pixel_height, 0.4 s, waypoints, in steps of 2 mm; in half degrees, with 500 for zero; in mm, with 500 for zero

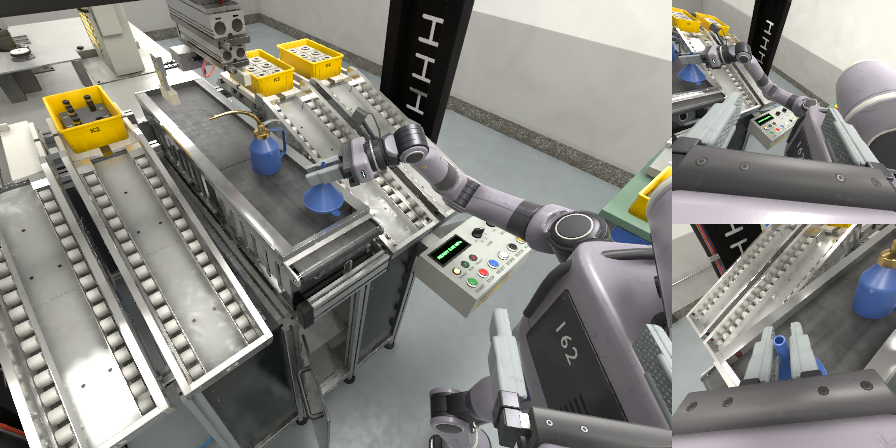R -37 435 584, -92 38 -1, -1 -1 100, 18. L 192 248 126, 24 13 96, 96 -17 -22, 94. Camera 1568, 2 70 71, 100 -2 0

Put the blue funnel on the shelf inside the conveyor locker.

R313173568500500500492 L571338660
